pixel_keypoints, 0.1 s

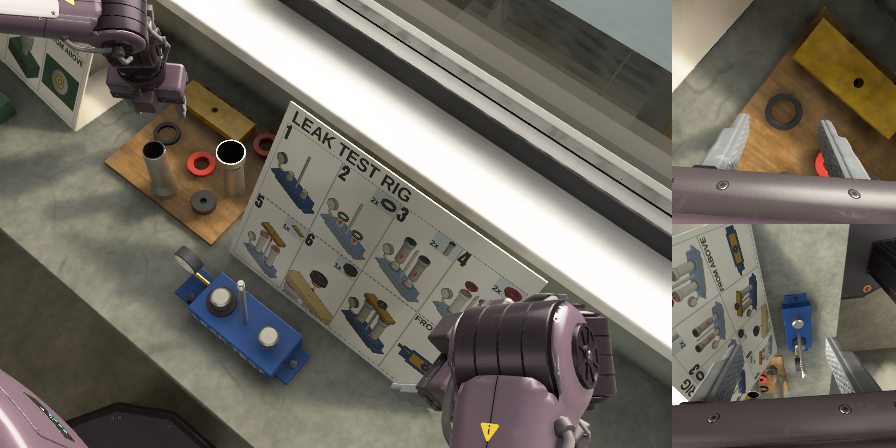R 96 143 653, -35 21 91, -64 66 -40, 75. L -297 -196 1049, -9 25 96, 99 9 7, 62. Base. Camera 970, 10 -44 -89

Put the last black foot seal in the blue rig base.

R656699499 L311290522351342519303334519 B500500500
